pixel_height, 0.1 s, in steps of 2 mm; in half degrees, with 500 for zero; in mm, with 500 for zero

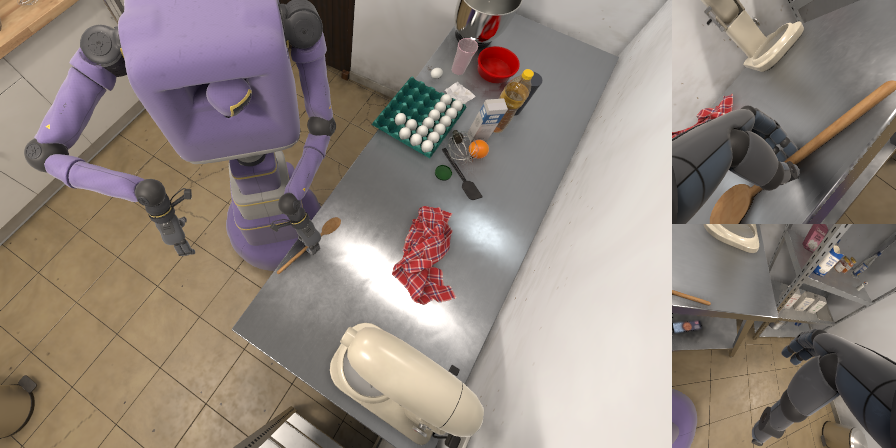R -440 1057 394, -5 97 25, 21 25 -95, 83, tips 17 -11 104, 26 92 107, 7 92 107. L -79 1245 427, -1 100 1, -71 -1 71, 7, tips 16 -24 106, 26 -47 107, 7 -47 107. Camera 2161, 1 92 38, 100 -1 0

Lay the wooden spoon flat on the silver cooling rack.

R185235552 L309245456500500499493t502487496i500506498m500502499
